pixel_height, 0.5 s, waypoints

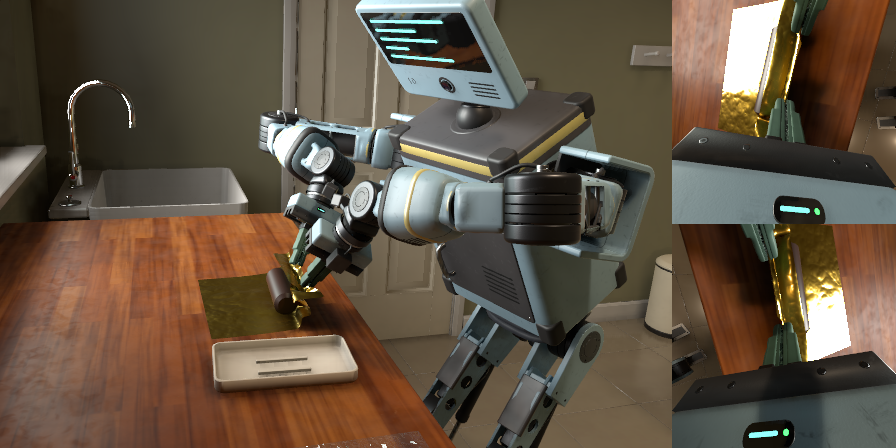R -60 436 1196, -31 80 -52, -85 -48 -23, 2. L -33 438 1092, -54 79 30, 84 49 23, 2. Camera 495, 1 29 96, 100 -4 0

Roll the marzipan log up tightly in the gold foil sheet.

R299251077503500488502 L310270076503500488502
